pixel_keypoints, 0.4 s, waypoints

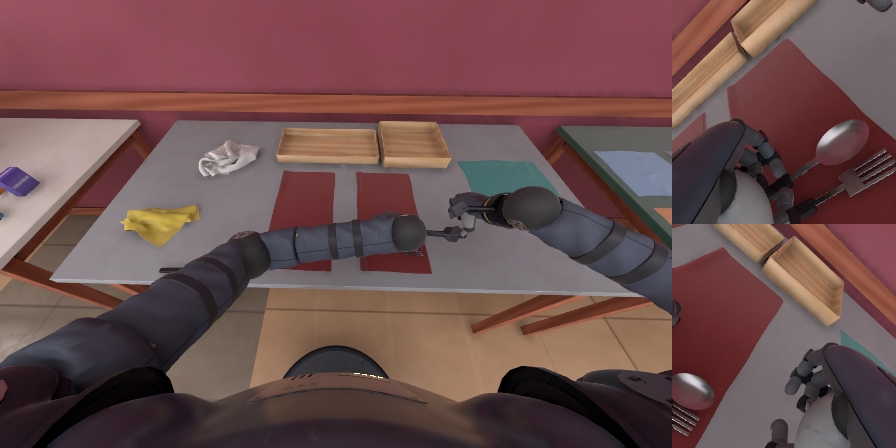R 309 2 590, 0 58 81, 3 -81 58, 15, tips 17 26 107, 17 68 108, 6 44 74, -10 40 66, -22 39 60. L 155 46 646, 0 58 81, -6 81 -58, 3, tips 17 -33 106, 18 -59 107, 6 -45 65, -10 -42 57, -21 -41 52. Base. Head 0 54. Camera 584, 0 -58 -81

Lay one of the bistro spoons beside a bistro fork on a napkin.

R638453500617510496614490504t500499500i501500500m500500500r500500500l501500499 L562490496553531501552524493t500497499i501504497m500500500r500500500l500500501 B500500500
